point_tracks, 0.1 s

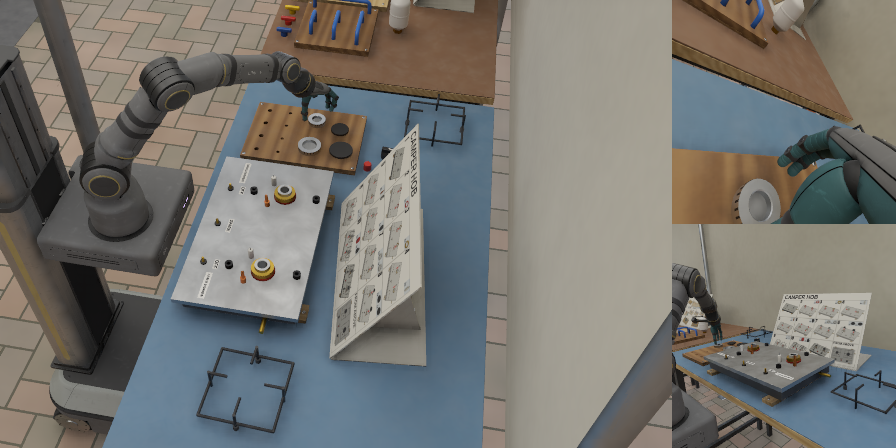R -48 -289 1826, -3 66 75, 81 -42 40, 63, tips 13 2 105, 20 77 105, 5 78 105. Base. Camera 1229, 3 -65 -76
0: (316.8, 72.5, 1.735)
1: (302.9, 116.4, 1.809)
2: (329.4, 104.9, 1.842)
3: (0.013, 0.002, 0.105)
4: (0.020, 0.077, 0.105)
5: (0.005, 0.078, 0.105)
base: (0.000, 0.000, 0.000)

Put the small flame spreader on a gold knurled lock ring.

0: (316.4, 78.3, 1.749)
1: (302.4, 121.7, 1.823)
2: (329.2, 110.0, 1.856)
3: (0.013, 0.001, 0.104)
4: (0.020, 0.075, 0.105)
5: (0.006, 0.078, 0.105)
